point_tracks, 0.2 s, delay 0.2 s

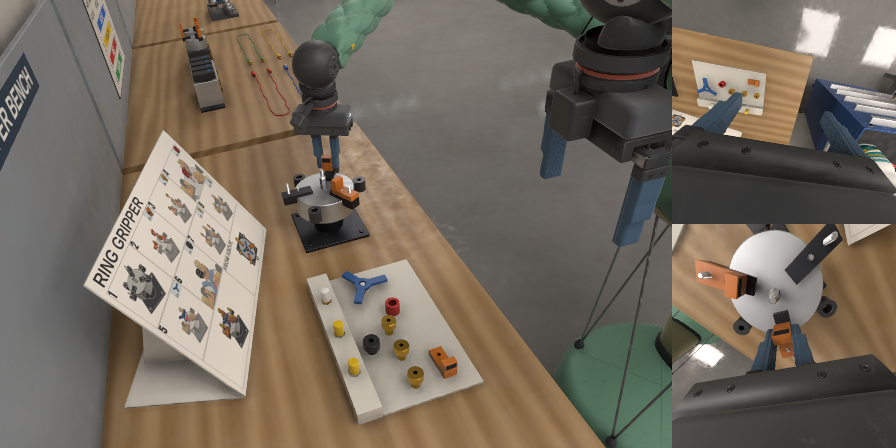R -16 -131 1083, 10 79 60, -97 -7 25, 22. L 246 -28 507, 10 79 61, 24 57 -79, 110. Camera 686, -10 -79 -61
0: (320.4, 107.6, 1.011)
1: (336.7, 160.8, 1.078)
2: (317.7, 160.1, 1.089)
10: (612.4, 77.8, 0.435)
11: (630.6, 233.9, 0.456)
12: (548.1, 163.1, 0.558)

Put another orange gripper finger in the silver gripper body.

0: (321.2, 113.3, 1.018)
1: (332.5, 165.7, 1.088)
2: (323.4, 165.3, 1.093)
10: (612.4, 77.7, 0.435)
11: (630.5, 233.8, 0.456)
12: (548.0, 163.1, 0.558)
